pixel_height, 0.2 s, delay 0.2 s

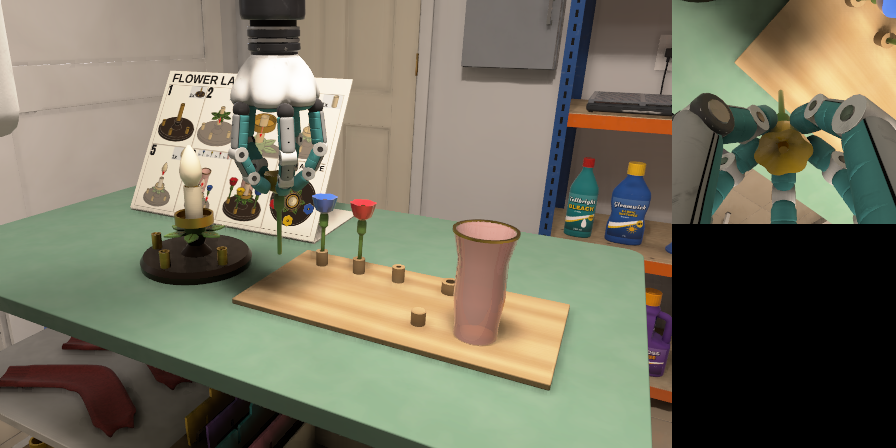R -68 168 657, 1 100 2, 81 1 -59, 25, tips 0 -21 146, 20 -7 146, 13 16 147, -12 16 146, -20 -6 146. Base. Camera 338, 0 33 95, 100 -1 0

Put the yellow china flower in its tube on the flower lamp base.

R205170172501474501485t500513494i485505492m488485490r511486491l517505491 B500500500
